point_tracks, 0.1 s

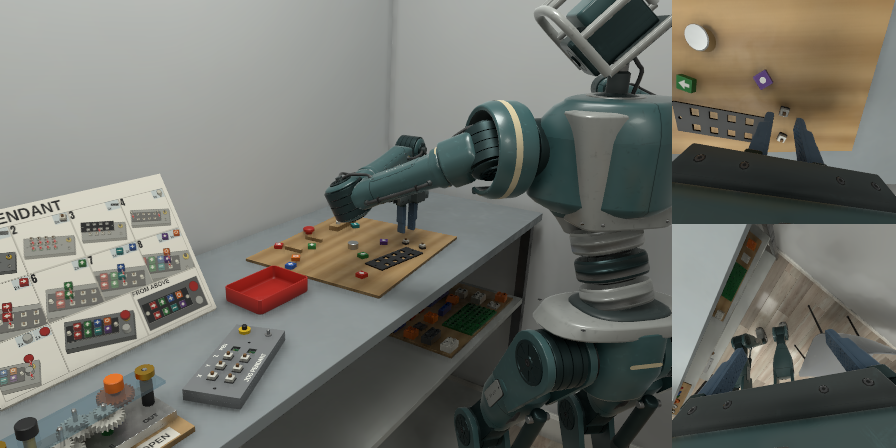R 661 -136 1455, 0 95 33, 98 -6 17, 110. L 185 7 1489, 0 95 32, 74 -21 64, 29. Base. Camera 549, 0 -95 -33
0: (600.1, 122.9, 1.416)
1: (569.9, 170.9, 1.444)
2: (615.8, 168.7, 1.466)
10: (407.6, 181.3, 1.450)
11: (411.6, 223.6, 1.504)
12: (399.3, 227.7, 1.473)
base: (0.000, 0.000, 0.000)

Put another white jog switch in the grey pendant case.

0: (600.2, 122.9, 1.416)
1: (569.9, 170.9, 1.444)
2: (615.8, 168.8, 1.466)
10: (407.8, 185.0, 1.454)
11: (411.9, 226.9, 1.509)
12: (399.5, 231.1, 1.478)
